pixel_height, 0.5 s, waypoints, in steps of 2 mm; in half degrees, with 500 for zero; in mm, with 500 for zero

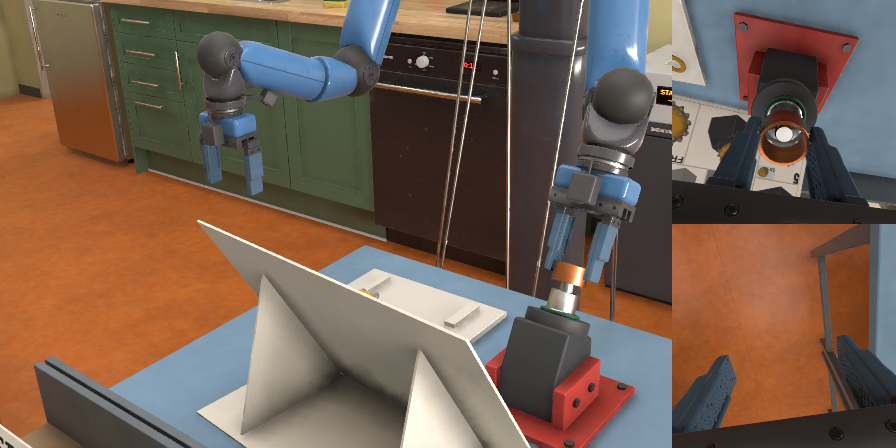R -211 520 1400, 0 100 0, 76 0 -65, 94. L 271 500 965, -33 87 -37, 75 0 -66, 43. Camera 1449, -2 40 92, 100 6 0

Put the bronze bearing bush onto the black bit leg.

R233180465 L570272471500500500491
